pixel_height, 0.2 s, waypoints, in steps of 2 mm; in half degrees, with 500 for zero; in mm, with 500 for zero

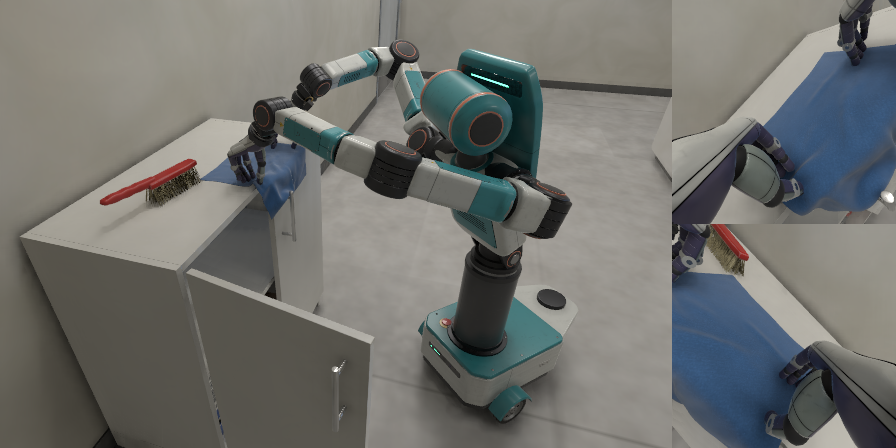R -165 535 1286, 0 100 0, -99 0 11, 47, tips 15 17 122, 21 79 123, 4 79 122, -12 79 120, -27 81 107. L -226 532 1063, 1 100 -1, 85 -1 -52, 11, tips 16 -23 126, 21 -48 118, 4 -50 119, -12 -52 117, -26 -54 107. Camera 1350, 0 54 84, 100 0 0

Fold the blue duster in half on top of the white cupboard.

R282144406500500500485t503515501i501493501m499493502r499491501l499486501 L250177406501500501489t501483497i500500500m500500500r500500500l500500500
